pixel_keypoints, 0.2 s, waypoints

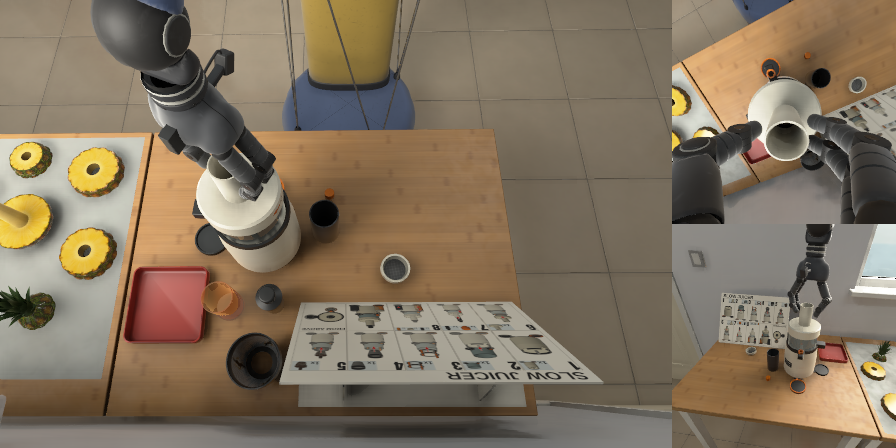R -157 -79 608, 3 35 94, 88 43 -19, 58, tips 0 -40 176, 15 40 178, -15 40 178. Base. Camera 855, -2 -35 -94

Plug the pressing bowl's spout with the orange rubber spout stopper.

R363345500366399501415435498t500495501i500504500m500503500 B500500500
